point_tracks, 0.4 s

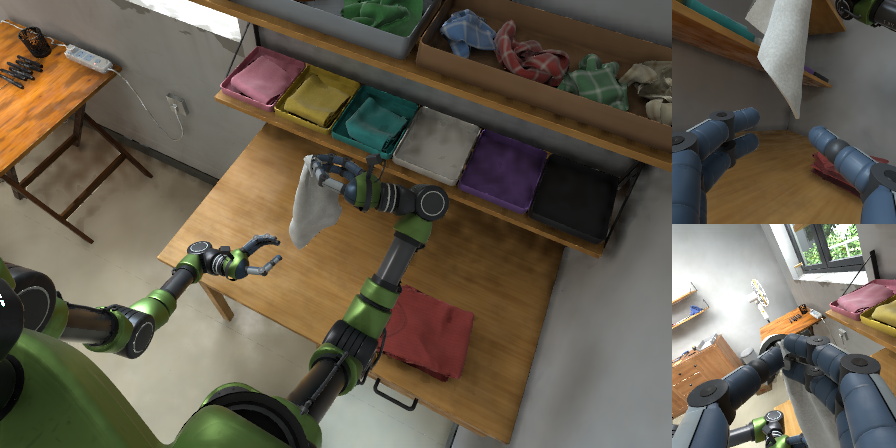R -33 -125 918, -79 -50 36, 59 -44 68, 0, tips 0 -7 146, 12 8 147, -12 5 146. L -171 73 1199, 93 -36 -11, 23 77 -59, 40, tips 0 29 146, 12 -28 147, -12 -28 147. Base. Camera 2017, 1 -50 -86
0: (365.6, 190.9, 0.875)
1: (316.8, 166.1, 0.911)
2: (322.5, 162.8, 0.925)
3: (0.000, -0.007, 0.146)
4: (0.012, 0.008, 0.147)
5: (-0.012, 0.005, 0.146)
10: (234.8, 264.1, 1.213)
11: (275.2, 258.0, 1.182)
12: (272.2, 240.6, 1.217)
13: (0.000, 0.029, 0.146)
14: (0.012, -0.028, 0.147)
15: (-0.012, -0.028, 0.147)
base: (0.000, 0.000, 0.000)

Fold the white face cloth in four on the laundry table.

0: (365.5, 191.0, 0.875)
1: (316.8, 166.1, 0.911)
2: (322.5, 162.8, 0.925)
3: (0.000, 0.013, 0.136)
4: (0.012, -0.007, 0.140)
5: (-0.012, -0.008, 0.140)
10: (246.4, 264.8, 1.213)
11: (285.7, 256.7, 1.174)
12: (283.0, 240.4, 1.214)
13: (0.000, 0.029, 0.145)
14: (0.012, -0.028, 0.146)
